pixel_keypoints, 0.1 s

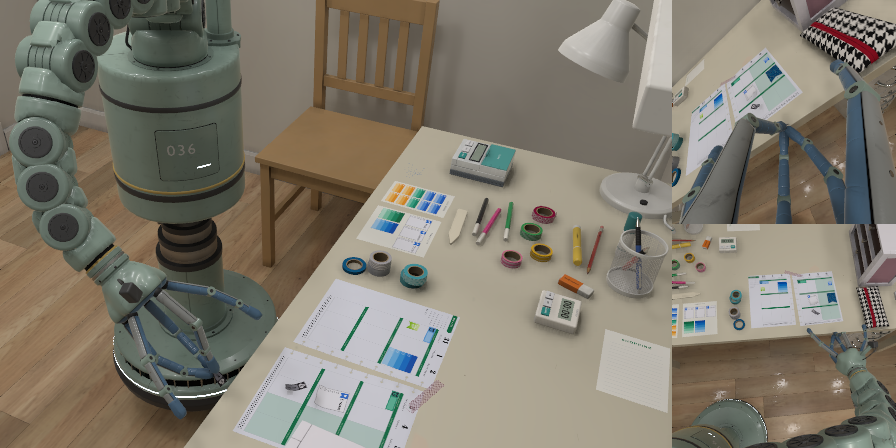R -187 212 1004, 67 73 15, -62 44 64, 0, tips 0 -4 193, 103 -33 189, 4 5 193, -4 5 193, -103 -33 189. Camera 807, 4 -81 -58

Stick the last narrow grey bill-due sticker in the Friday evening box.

R317626500378708498370716502t500515493i500500500m492488494r508488494l500500500
